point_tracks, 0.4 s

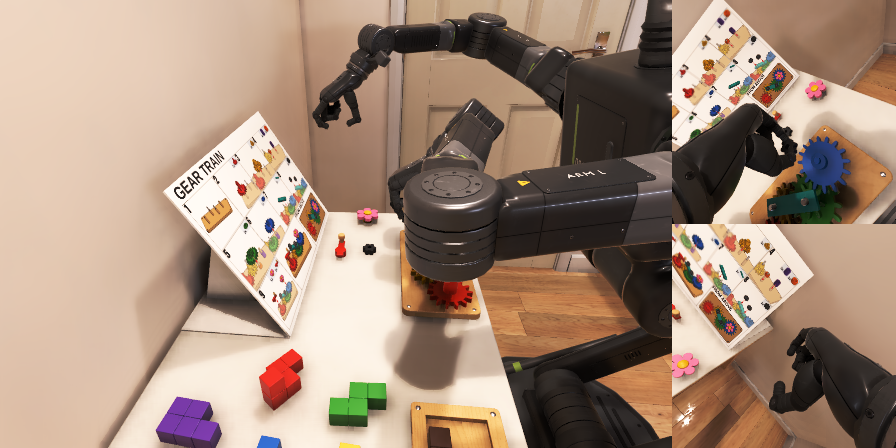R 5 -241 995, 4 87 50, -97 15 -19, 29, tips 16 17 107, 16 77 108, 6 44 74, -10 40 66, -21 39 60. L 148 -19 797, 4 86 51, 90 19 -40, 10, tips 15 -28 124, 15 -62 125, 7 -44 66, -10 -40 58, -21 -40 53. Base. Camera 1235, -4 -86 -50
0: (335.1, 78.3, 0.935)
1: (346.3, 126.9, 1.000)
2: (327.6, 129.0, 0.990)
3: (0.016, 0.017, 0.107)
4: (0.016, 0.077, 0.108)
5: (0.006, 0.044, 0.074)
6: (-0.010, 0.040, 0.066)
7: (-0.021, 0.039, 0.060)
10: (411.1, 157.9, 0.736)
11: (414.8, 215.0, 0.791)
12: (400.5, 212.3, 0.803)
13: (0.015, -0.028, 0.124)
14: (0.015, -0.062, 0.125)
15: (0.007, -0.044, 0.066)
16: (-0.010, -0.040, 0.058)
17: (-0.021, -0.040, 0.053)
base: (0.000, 0.000, 0.000)

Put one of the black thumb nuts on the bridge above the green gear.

0: (335.1, 78.2, 0.935)
1: (346.2, 126.8, 1.000)
2: (327.6, 128.9, 0.991)
3: (0.016, 0.017, 0.106)
4: (0.016, 0.078, 0.108)
6: (-0.010, 0.040, 0.065)
7: (-0.021, 0.039, 0.059)
10: (447.2, 164.8, 0.697)
11: (446.4, 223.8, 0.754)
12: (435.9, 222.3, 0.761)
13: (0.017, -0.049, 0.118)
14: (0.018, -0.043, 0.118)
15: (0.007, -0.045, 0.063)
16: (-0.010, -0.042, 0.057)
17: (-0.021, -0.041, 0.051)
